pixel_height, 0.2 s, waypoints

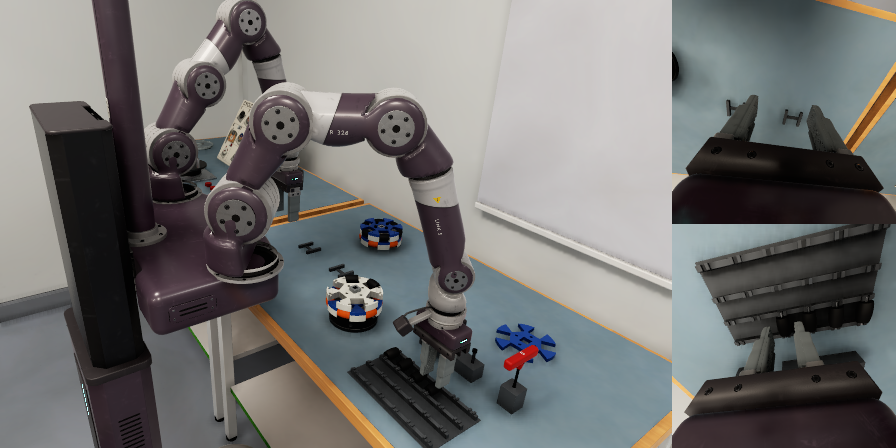R 212 617 711, -1 100 1, -57 -1 82, 30. L -115 506 1201, 0 100 0, -57 0 82, 70. Base. Camera 669, 2 41 91, 100 -4 0

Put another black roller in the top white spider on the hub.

R434378039 L285211163 B500500500
